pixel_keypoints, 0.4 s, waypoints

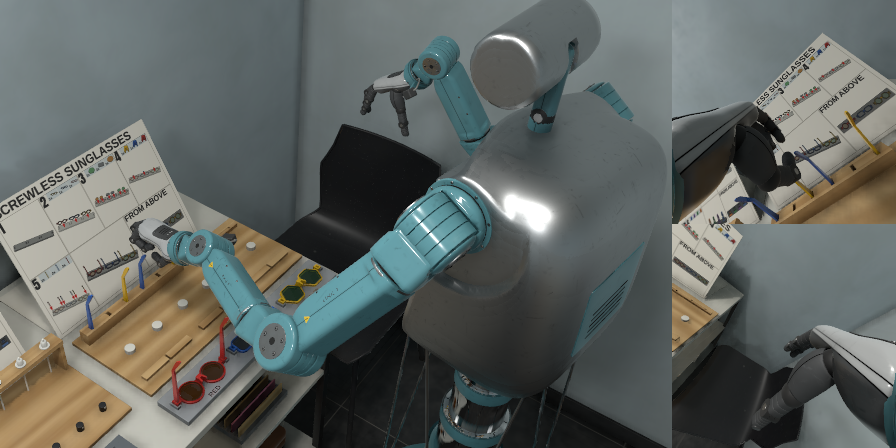R 109 -232 1752, -6 76 65, -72 -48 49, 96, tips 15 -12 123, 21 106 124, 4 106 125. L -385 58 1593, -46 46 76, 70 71 -1, 10, tips 18 -29 106, 18 -65 108, 7 -43 74. Base. Camera 1264, 7 -76 -65

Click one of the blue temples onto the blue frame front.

R553273500567360500528328500 L322514521312563520300544520t500500500i500499500m500500500 B500500500
